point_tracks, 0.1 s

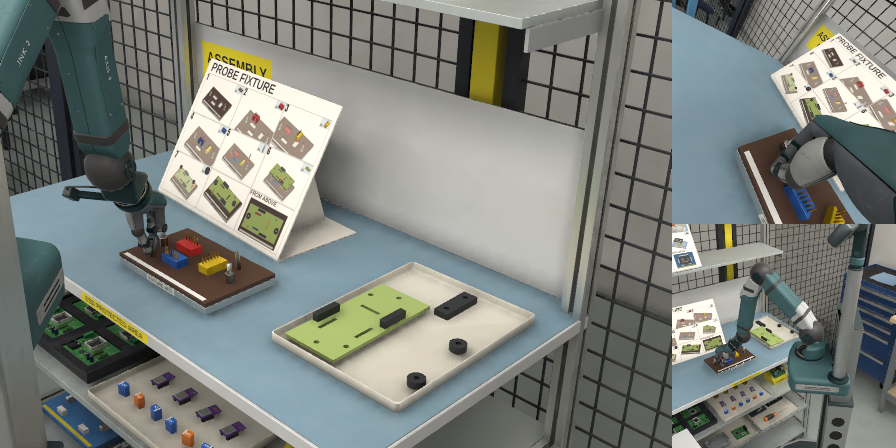R -326 40 1588, 0 88 47, 31 -45 84, 0, tips 18 43 123, 17 53 124, 7 45 63. Base. Camera 1608, 1 -91 -42
0: (142.2, 184.4, 1.531)
1: (146.7, 248.5, 1.579)
2: (152.2, 243.1, 1.596)
3: (0.018, 0.043, 0.123)
4: (0.017, 0.053, 0.124)
5: (0.007, 0.045, 0.063)
base: (0.000, 0.000, 0.000)

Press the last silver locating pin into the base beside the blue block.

0: (143.1, 183.8, 1.530)
1: (147.6, 248.1, 1.578)
2: (153.1, 242.7, 1.595)
3: (0.015, 0.041, 0.124)
4: (0.016, 0.058, 0.126)
5: (0.007, 0.044, 0.074)
